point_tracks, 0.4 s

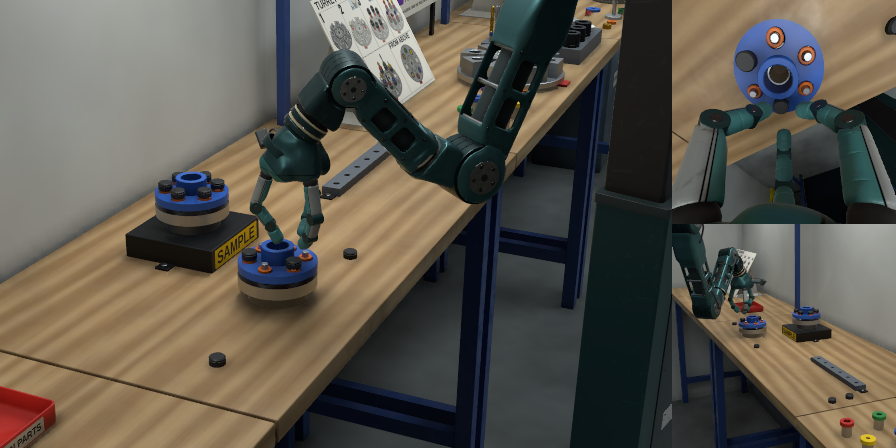R -59 14 1626, -1 92 39, 100 -1 6, 32, tips 0 -25 152, 21 12 152, -21 12 152. Base. Camera 760, 1 -92 -39
0: (294.1, 154.4, 1.579)
1: (276.3, 232.8, 1.624)
2: (311.8, 232.5, 1.627)
3: (0.000, -0.025, 0.152)
4: (0.021, 0.012, 0.152)
5: (-0.021, 0.012, 0.152)
base: (0.000, 0.000, 0.000)

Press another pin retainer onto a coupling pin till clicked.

0: (319.6, 134.1, 1.640)
1: (301.0, 209.2, 1.689)
2: (337.3, 210.6, 1.686)
3: (0.000, -0.026, 0.152)
4: (0.023, 0.013, 0.152)
5: (-0.022, 0.013, 0.152)
